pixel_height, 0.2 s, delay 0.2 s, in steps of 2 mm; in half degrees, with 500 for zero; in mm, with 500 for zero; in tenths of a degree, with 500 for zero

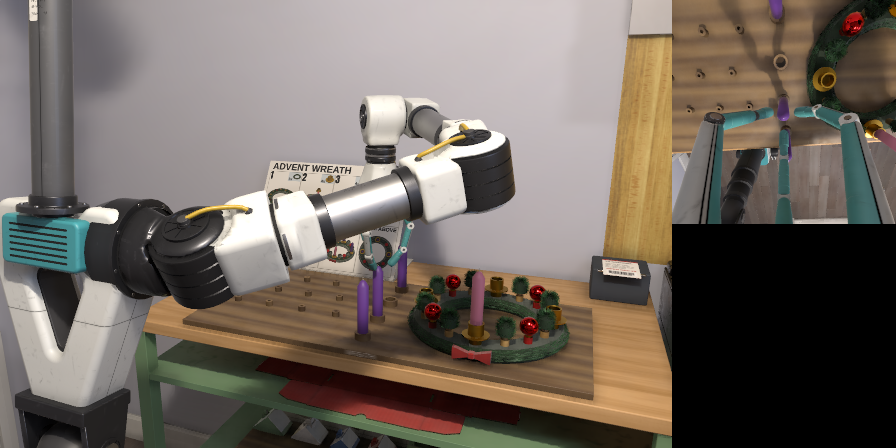R 84 378 1138, 0 100 0, 55 0 -83, 37, tips 0 -25 200, 22 12 199, -21 12 200. Base. Camera 1371, 0 25 97, 100 1 0

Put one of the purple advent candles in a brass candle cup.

R377279476500500500501i499500500m500500500 B500500500
